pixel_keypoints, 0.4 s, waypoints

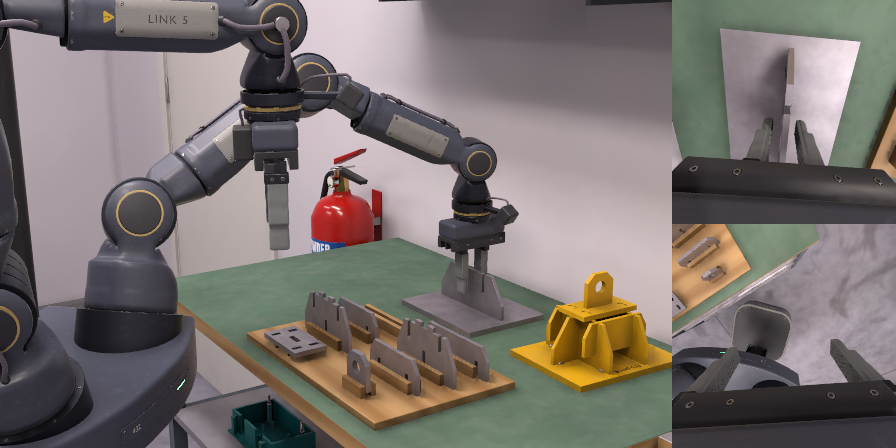R -66 1 1063, 2 97 25, 10 25 -96, 110. L 237 106 1651, 2 97 25, -87 15 -47, 26. Base. Camera 575, -2 -97 -25

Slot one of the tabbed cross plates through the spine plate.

R437342500 L633439489
